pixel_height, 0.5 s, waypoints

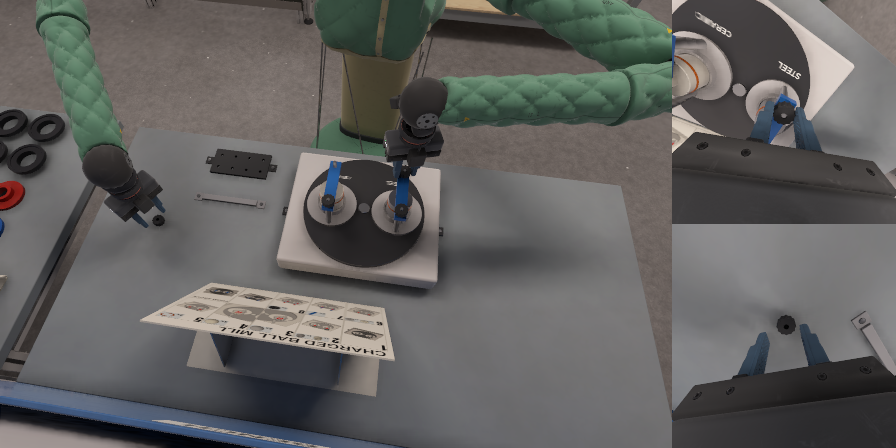R -459 855 453, 0 100 0, 62 0 79, 44. L 159 722 498, 0 100 0, 99 0 14, 28. Base. Camera 903, 0 89 45, 100 0 0

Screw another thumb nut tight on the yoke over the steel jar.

R151214047500500500500 L404169182500623500472 B500500500
